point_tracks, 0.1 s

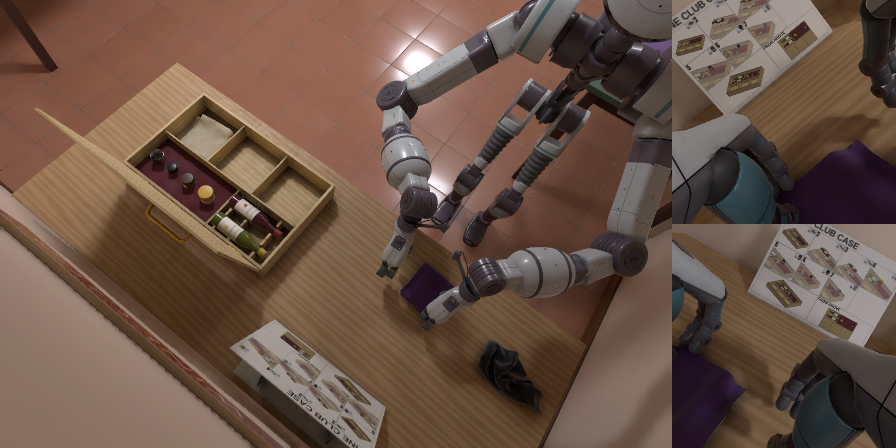R 186 136 1403, 1 46 89, -60 71 -36, 30, tips 21 33 153, 29 83 155, 6 83 155. L 303 281 1380, -5 37 93, 75 -59 28, 17, tips 21 -39 153, 30 -77 155, 6 -77 154. Base. Camera 2197, 8 -40 -91
0: (397.5, 250.4, 1.297)
1: (397.2, 259.7, 1.412)
2: (388.7, 271.3, 1.394)
3: (0.021, 0.033, 0.153)
4: (0.029, 0.083, 0.155)
5: (0.006, 0.083, 0.155)
10: (441.4, 304.5, 1.268)
11: (435.0, 308.4, 1.385)
12: (426.8, 316.0, 1.374)
13: (0.021, -0.039, 0.153)
14: (0.030, -0.077, 0.155)
15: (0.006, -0.077, 0.154)
base: (0.000, 0.000, 0.000)

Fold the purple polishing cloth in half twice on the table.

3: (0.021, 0.033, 0.154)
5: (0.006, 0.082, 0.155)
10: (441.1, 304.9, 1.270)
11: (434.6, 308.8, 1.386)
12: (426.5, 316.4, 1.376)
15: (0.006, -0.077, 0.155)
